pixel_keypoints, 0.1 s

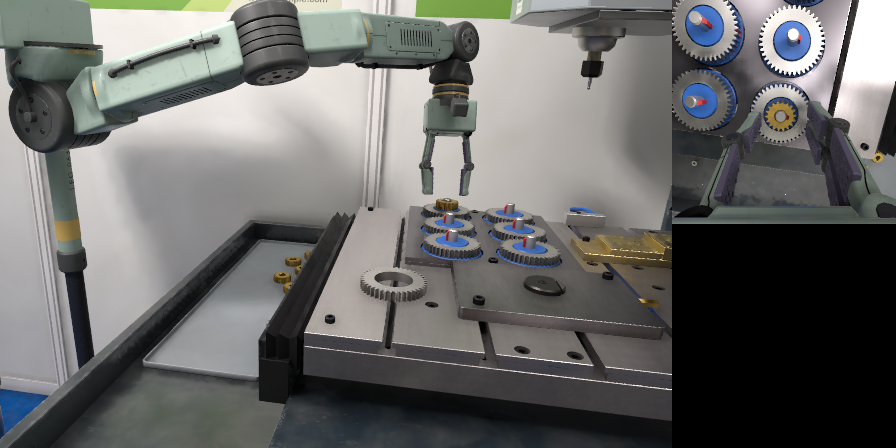R 196 -69 915, -4 100 6, -100 -4 -1, 52. Base. Camera 1111, 4 -95 -29

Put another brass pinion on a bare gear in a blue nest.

R588327515603427519567426514
